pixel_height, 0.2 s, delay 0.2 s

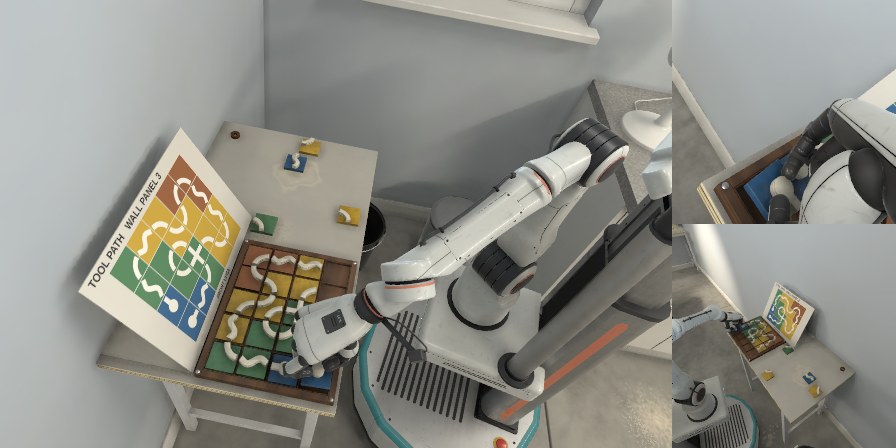R 60 888 348, -6 100 -2, -95 -6 -31, 9, tips 25 44 154, 25 86 157, 9 64 89, -14 61 79, -31 60 72. Base. Camera 930, 9 77 63, 99 -11 0

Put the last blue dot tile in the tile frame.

R315368042500500500491t501507497i501493497m500499500r500500500l501500500 B500500500
